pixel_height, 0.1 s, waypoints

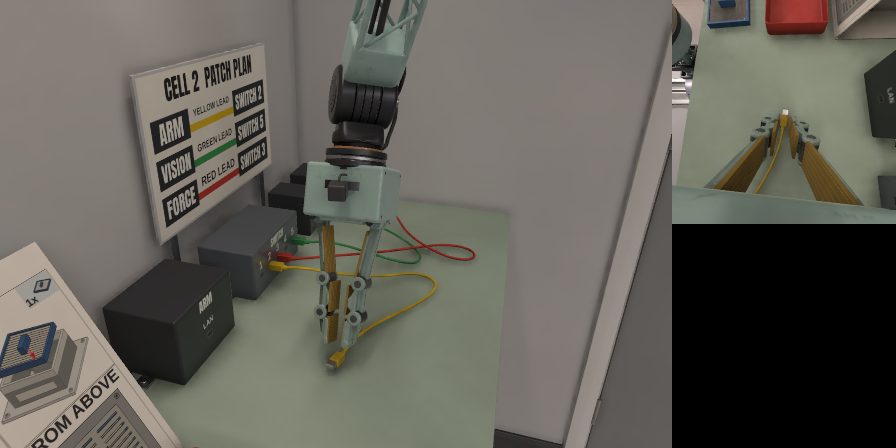R 3 470 628, -10 92 -37, -90 8 43, 18. Base. Camera 525, 0 43 90, 100 0 0

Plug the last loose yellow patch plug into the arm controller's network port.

R340339034501500500500 B500500500
